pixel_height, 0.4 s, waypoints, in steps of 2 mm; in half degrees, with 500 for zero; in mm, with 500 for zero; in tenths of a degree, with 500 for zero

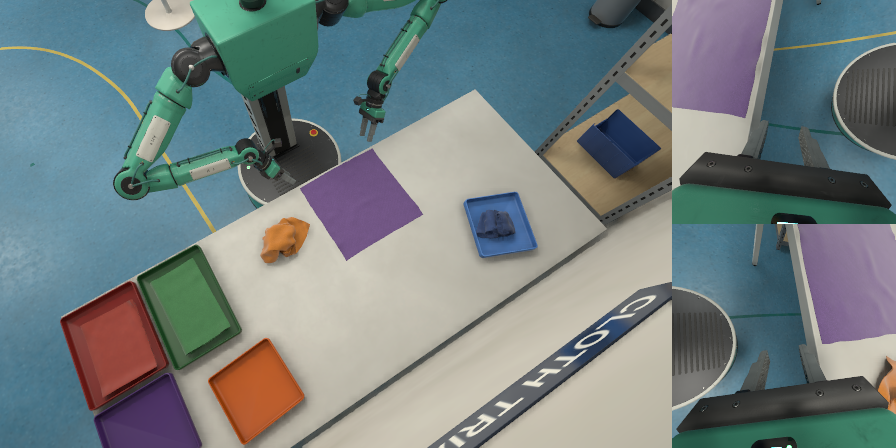R -198 1239 657, 60 80 -7, 48 -43 -77, 44. L 104 1238 845, -20 80 -56, -48 42 77, 46. Base. Camera 2015, -1 94 35, 100 1 0

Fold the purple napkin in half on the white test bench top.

R289178383473501484500 L365136383474500483500 B500500500
